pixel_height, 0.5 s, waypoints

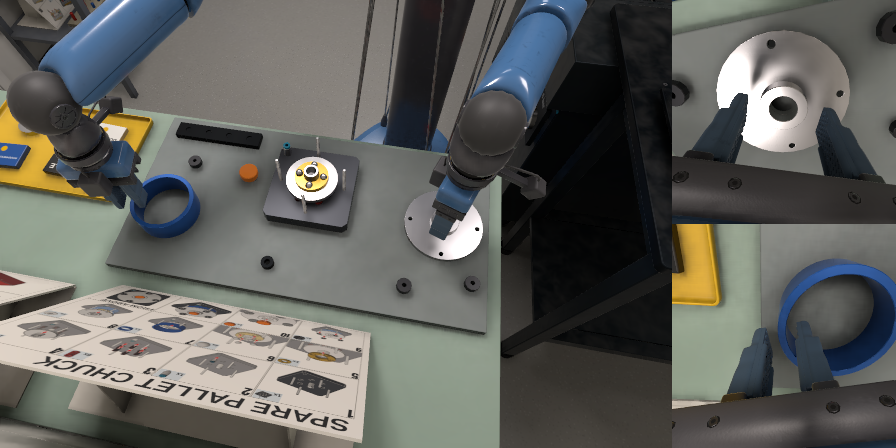R -358 596 360, 0 100 0, 100 0 5, 25. L 180 604 328, 0 100 0, -53 0 -85, 65. Base. Camera 659, -1 89 46, 100 1 0

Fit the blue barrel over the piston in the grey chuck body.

R133202049500500500500 L448213056 B500500500
